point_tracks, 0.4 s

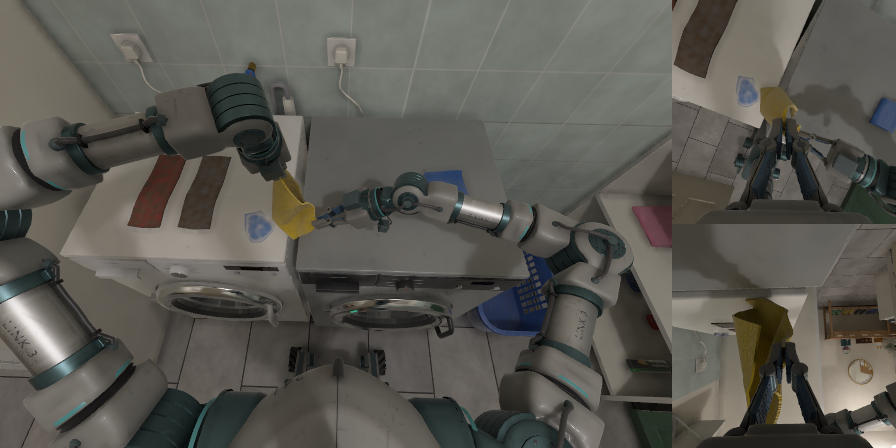R -38 -6 676, -84 25 48, -2 88 -48, 2. L -114 -102 565, 0 15 99, 93 -36 5, 3. Base. Head 2 61. Camera 1558, 0 -49 -87
0: (364.5, 205.9, 0.618)
1: (318.8, 216.1, 0.681)
2: (318.4, 224.5, 0.670)
10: (260.8, 144.9, 0.447)
11: (282.0, 168.3, 0.566)
12: (270.8, 172.4, 0.565)
base: (0.000, 0.000, 0.000)
head: (0.030, 1.058)

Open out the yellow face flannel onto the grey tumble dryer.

0: (380.8, 195.4, 0.571)
1: (337.6, 212.9, 0.651)
2: (337.5, 220.7, 0.641)
10: (267.2, 142.0, 0.446)
11: (292.0, 172.5, 0.562)
12: (281.3, 180.0, 0.559)
